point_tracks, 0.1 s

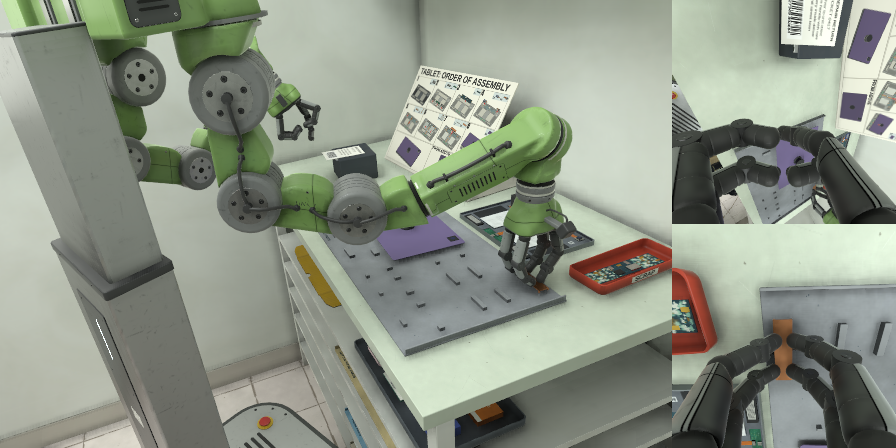R 346 87 878, 12 89 45, -94 25 -23, 4, tips 18 -9 147, 18 11 147, -18 9 147, -18 -12 147. L -68 -229 1278, 59 72 36, 79 -60 -9, 0, tips 0 0 147, 18 -11 108, -18 -11 108, -18 11 109. Base. Camera 540, -12 -89 -45
0: (532.7, 211.2, 0.825)
1: (534.3, 269.6, 0.881)
2: (523.1, 273.2, 0.876)
3: (0.018, -0.009, 0.147)
4: (0.018, 0.011, 0.147)
5: (-0.018, 0.009, 0.147)
6: (-0.018, -0.012, 0.147)
10: (279.7, 97.4, 1.236)
11: (311.8, 132.7, 1.277)
12: (305.7, 137.4, 1.279)
13: (0.000, 0.000, 0.147)
14: (0.018, -0.011, 0.108)
15: (-0.018, -0.011, 0.108)
16: (-0.018, 0.011, 0.109)
base: (0.000, 0.000, 0.000)

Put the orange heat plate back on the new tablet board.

0: (533.1, 205.8, 0.822)
1: (533.8, 264.9, 0.879)
2: (524.3, 267.9, 0.874)
3: (0.018, 0.002, 0.141)
4: (0.018, -0.006, 0.138)
5: (-0.018, -0.008, 0.138)
6: (-0.018, 0.006, 0.139)
10: (279.7, 97.4, 1.235)
11: (311.8, 132.7, 1.277)
12: (305.8, 137.4, 1.279)
14: (0.018, -0.012, 0.108)
